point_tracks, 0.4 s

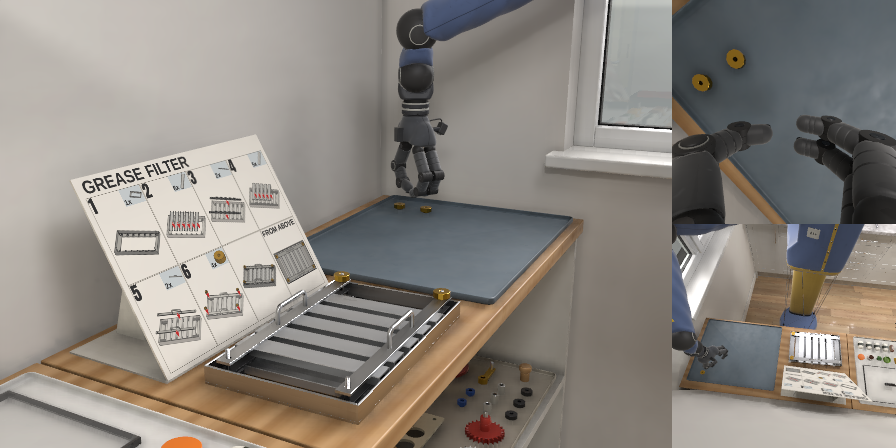R 176 -69 1708, 1 96 27, 45 24 -86, 26, tips 0 -25 158, 15 24 160, -15 23 160. Base. Camera 488, -1 -96 -28
0: (413.9, 139.6, 1.675)
1: (407.6, 190.4, 1.728)
2: (418.5, 194.6, 1.688)
3: (0.000, -0.025, 0.158)
4: (0.015, 0.024, 0.160)
5: (-0.015, 0.023, 0.160)
base: (0.000, 0.000, 0.000)

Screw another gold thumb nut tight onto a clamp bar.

0: (423.9, 135.7, 1.756)
1: (415.1, 184.6, 1.806)
2: (430.5, 187.7, 1.775)
3: (0.000, -0.026, 0.159)
